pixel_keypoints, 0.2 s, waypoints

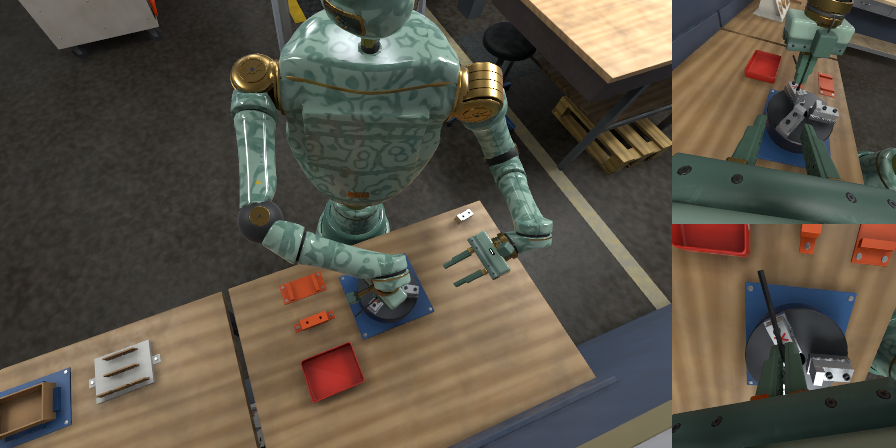R 115 194 903, 0 45 89, -63 -69 35, 4. L 301 128 865, -80 52 30, -38 -82 42, 42. Base. Camera 1029, -1 -45 -89

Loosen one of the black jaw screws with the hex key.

R547586495544610497540602494 L659538500610559498621587502 B500500500
